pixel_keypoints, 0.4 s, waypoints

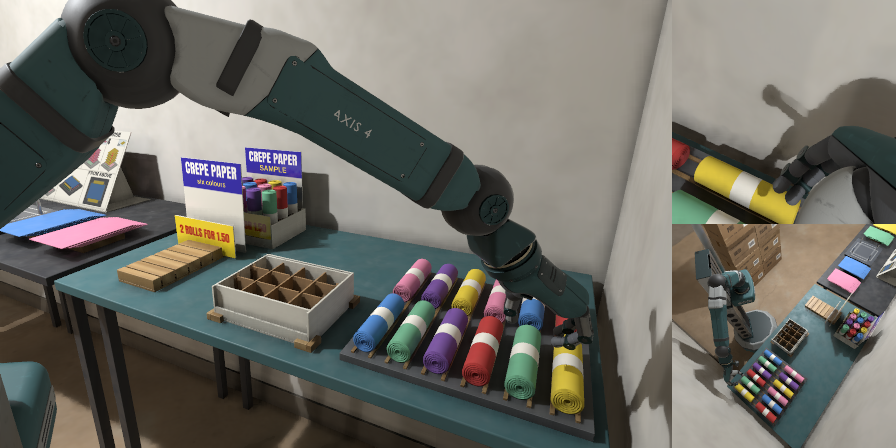R 273 136 579, 8 66 74, 88 31 -36, 45, tips 15 17 125, 21 77 126, 4 77 126. Base. Camera 432, 0 -95 -32

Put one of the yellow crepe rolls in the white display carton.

R763642479707694484765724476t500500500i500499500 B500500500
